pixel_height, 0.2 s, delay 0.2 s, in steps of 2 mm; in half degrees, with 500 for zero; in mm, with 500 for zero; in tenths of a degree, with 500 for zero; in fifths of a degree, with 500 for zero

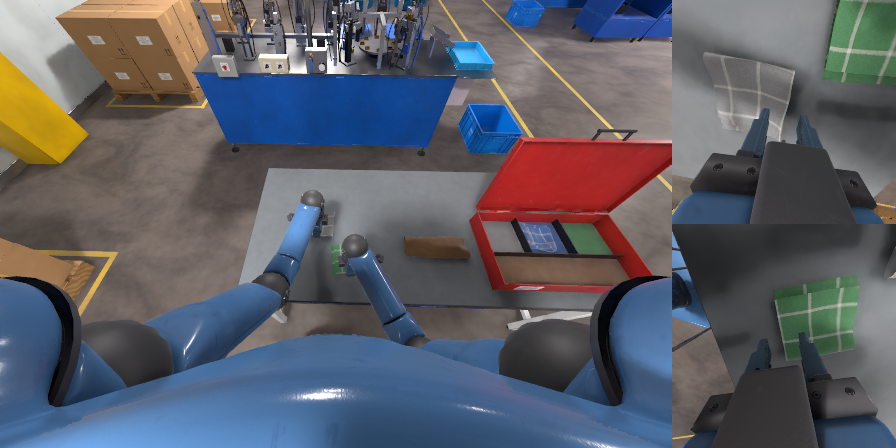R 54 814 310, 0 100 9, -11 -9 99, 42. L -76 812 477, 1 100 9, -6 9 -99, 41. Base. Head 0 58. Camera 1671, 0 85 53, 100 0 0

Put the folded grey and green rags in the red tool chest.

R349267425500500500500 L317230425500500500500 B500500500
